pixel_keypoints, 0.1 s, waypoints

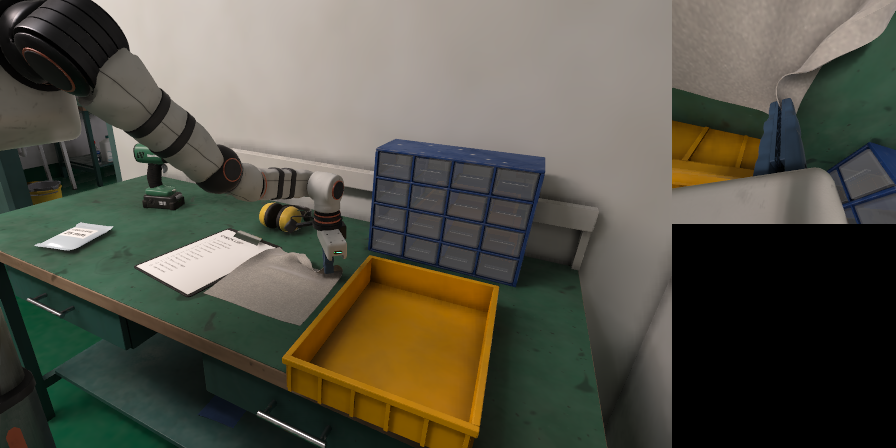R -19 107 964, 1 91 41, -24 -40 89, 2. Camera 1329, 4 -92 -39

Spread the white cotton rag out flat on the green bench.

R493489496493558499493553493
